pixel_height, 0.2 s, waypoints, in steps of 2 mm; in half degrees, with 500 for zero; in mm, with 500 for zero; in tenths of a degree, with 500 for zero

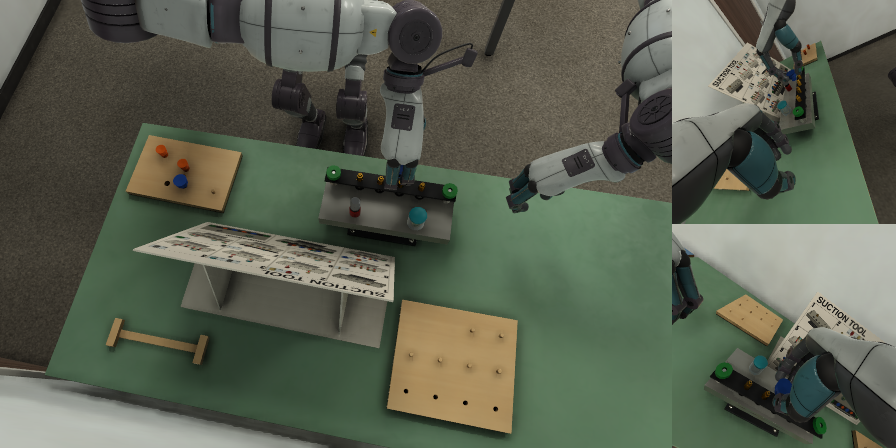R 96 796 418, 0 100 0, -19 0 -98, 19, tips 21 36 153, 34 76 155, 8 76 154. L 346 817 364, 0 100 0, 97 0 24, 29, tips 21 -33 153, 33 -82 155, 9 -83 154. Base. Camera 1772, -3 93 36, 100 3 0

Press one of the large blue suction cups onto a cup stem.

R417169487499500499485t501513497i499493498m500493497 L534195478500500500499t500500500m500500500 B500500500
